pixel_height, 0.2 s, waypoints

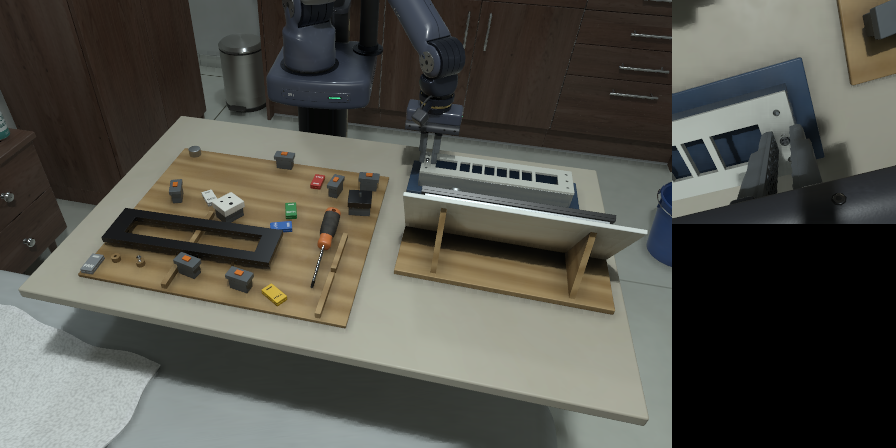R 205 650 1001, 0 100 0, -97 0 23, 14. Base. Camera 715, 0 64 76, 100 0 0

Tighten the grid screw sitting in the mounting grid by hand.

R428155065500440500500 B500500500
